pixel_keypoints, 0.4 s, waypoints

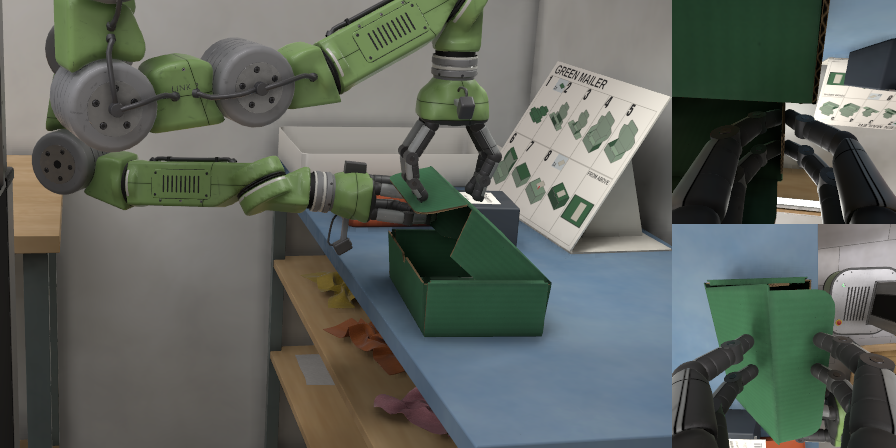R 149 -48 1497, -3 96 27, -99 1 -14, 59, tips 18 -38 147, 18 38 146, -18 37 146, -18 -37 147. L 139 -32 1661, 98 9 19, -16 -24 96, 0, tips 19 5 145, 18 -7 146, -18 -7 146, -18 5 146. Base. Camera 531, 5 -96 -27

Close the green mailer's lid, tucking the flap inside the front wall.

R619323503639457502580453501t500500500i500501500m500502501r500499500 L513455500590464502594470499t500472481i500540469m500541468r500458467 B500500500
